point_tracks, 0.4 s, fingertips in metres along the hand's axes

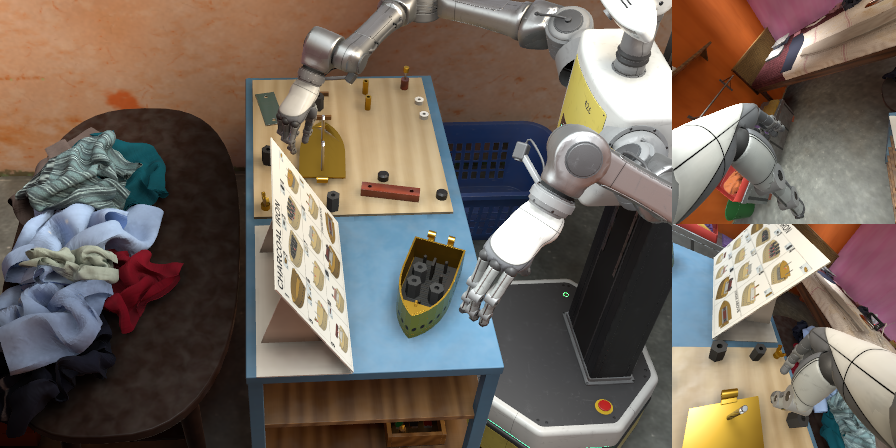R -85 -188 2057, -3 71 70, -59 56 -59, 17, tips 15 27 134, 17 74 136, 7 47 80, -11 43 71. L 238 93 1302, -3 71 71, 72 -48 51, 104, tips 9 10 133, 25 -112 135, 7 -113 135, -11 -113 131. Base. Camera 1446, 3 -71 -71
0: (298.4, 101.3, 1.973)
1: (303.3, 138.7, 2.068)
2: (293.7, 146.7, 2.046)
3 thumb: (0.015, 0.027, 0.134)
4 index: (0.017, 0.074, 0.136)
5 middle: (0.007, 0.047, 0.080)
6 ring: (-0.011, 0.043, 0.071)
10: (509.3, 229.0, 1.217)
11: (520.9, 264.8, 1.334)
12: (468.7, 307.7, 1.271)
13 thumb: (0.009, 0.010, 0.133)
14 index: (0.025, -0.112, 0.135)
15 middle: (0.007, -0.113, 0.135)
16 ring: (-0.011, -0.113, 0.131)
base: (0.000, 0.000, 0.000)

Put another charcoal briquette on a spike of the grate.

0: (269.4, 92.7, 2.020)
1: (275.9, 130.1, 2.114)
2: (264.6, 136.7, 2.095)
4 index: (0.017, 0.074, 0.135)
5 middle: (0.007, 0.047, 0.081)
10: (509.3, 228.8, 1.218)
11: (520.9, 264.6, 1.334)
12: (468.8, 307.5, 1.271)
